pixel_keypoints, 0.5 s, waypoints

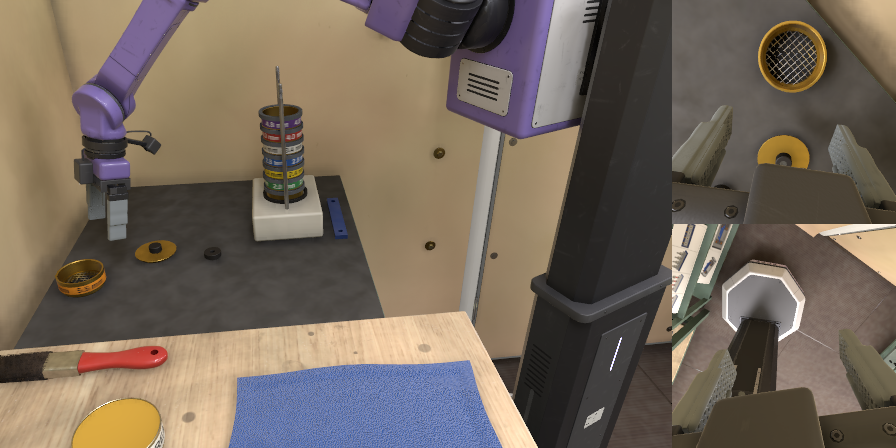R 313 -360 1068, 0 87 49, 66 -37 65, 94. L -403 -4 929, -14 92 36, -65 -36 67, 88. Base. Camera 1339, -1 -87 -49

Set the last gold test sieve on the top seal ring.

R662140500639239500666227500 L243454491235531491251571487 B500500500
